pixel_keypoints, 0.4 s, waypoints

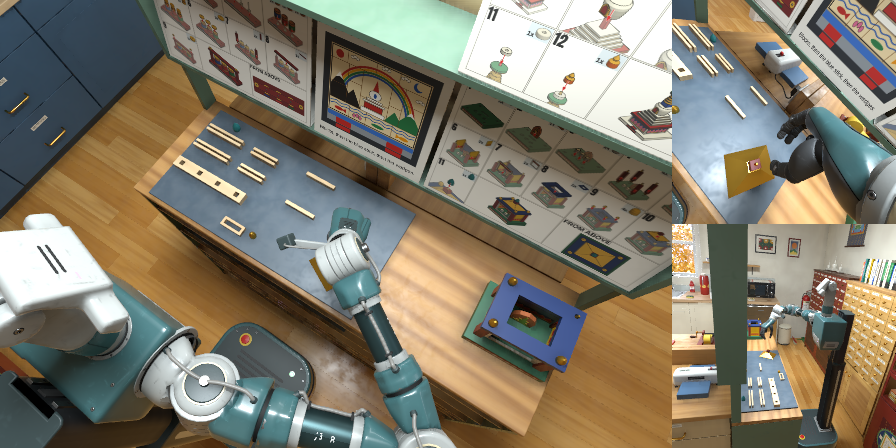R 6 32 911, -6 37 93, 19 -91 37, 35, tips 15 22 125, 24 71 125, 6 71 125, -10 40 66, -21 39 59. Base. Camera 1027, -5 -39 -92

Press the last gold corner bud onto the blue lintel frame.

R436469566436519557442483559t500500500i500501500r500500500l500500500 B500500500
